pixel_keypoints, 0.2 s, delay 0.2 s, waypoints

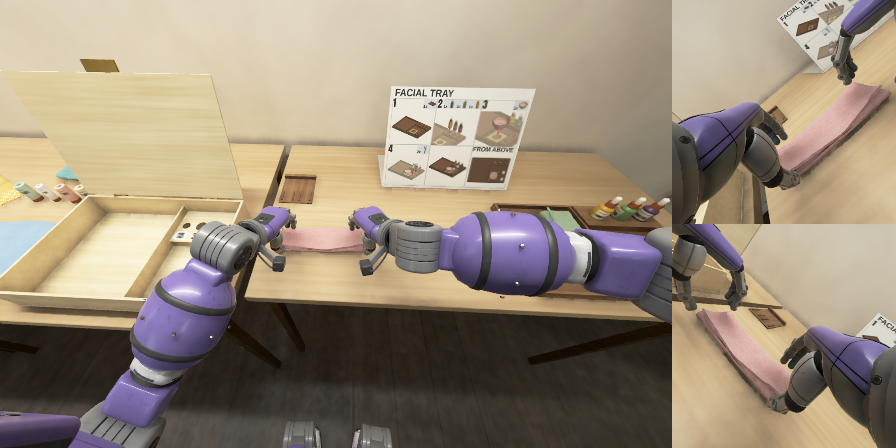R 60 36 561, -9 44 89, -35 -85 39, 53, tips 15 13 124, 21 81 125, 4 81 125, -13 82 121. L -125 33 566, 6 44 90, -23 88 -41, 54, tips 15 -12 124, 21 -81 126, 4 -81 125, -13 -81 122. Base. Head 3 51. Camera 521, 0 -63 -77

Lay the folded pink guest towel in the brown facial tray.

R532503578527548567517516559t500505500i500496500m500496500r500496500 L439504566449548559457515550t500495500i500504500m500504500r500504500 B500500500
